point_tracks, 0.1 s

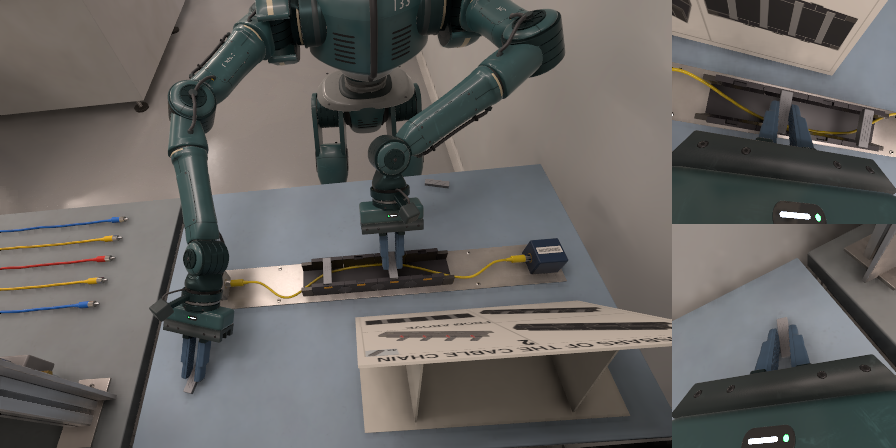R -256 266 642, -13 99 6, -97 -14 20, 15. L 109 73 690, 9 91 40, -100 8 3, 15. Base. Camera 673, -8 -57 -82
0: (200.2, 305.6, 0.636)
1: (201.4, 372.8, 0.639)
2: (184.2, 368.5, 0.646)
10: (389.3, 202.7, 0.643)
11: (382.2, 261.3, 0.691)
12: (400.2, 259.8, 0.690)
base: (0.000, 0.000, 0.000)

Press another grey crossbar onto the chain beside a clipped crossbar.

0: (200.2, 305.7, 0.636)
1: (197.7, 371.9, 0.641)
2: (187.8, 369.4, 0.645)
10: (389.1, 203.7, 0.653)
11: (386.4, 262.4, 0.696)
12: (396.6, 261.5, 0.695)
